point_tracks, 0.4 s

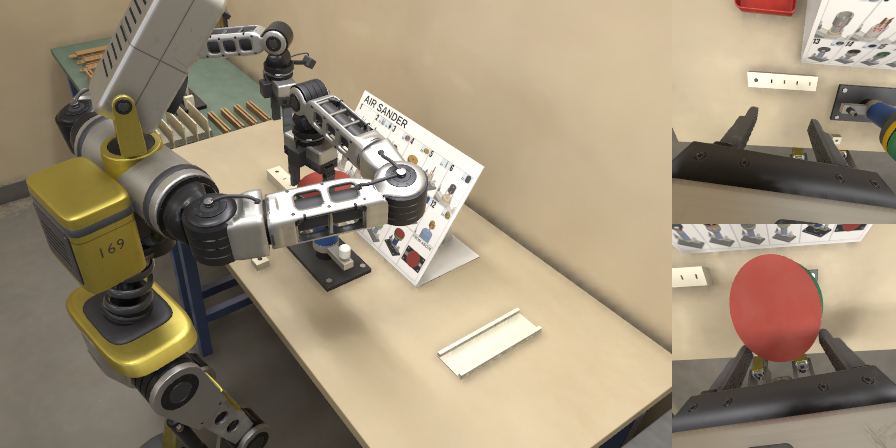R -52 -72 1263, -1 79 61, 68 45 -58, 92. L -132 -248 1473, -1 79 61, 40 56 -72, 70. Base. Camera 934, 0 -79 -62
0: (309.1, 138.2, 1.190)
1: (293.0, 177.7, 1.295)
2: (328.4, 200.2, 1.231)
10: (278.4, 74.8, 1.399)
11: (287.3, 129.5, 1.441)
12: (274.7, 113.1, 1.506)
base: (0.000, 0.000, 0.000)

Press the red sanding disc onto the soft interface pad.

0: (308.3, 139.3, 1.192)
1: (292.9, 179.0, 1.297)
2: (327.1, 200.8, 1.234)
10: (278.4, 74.7, 1.399)
11: (287.4, 129.5, 1.440)
12: (274.8, 113.1, 1.505)
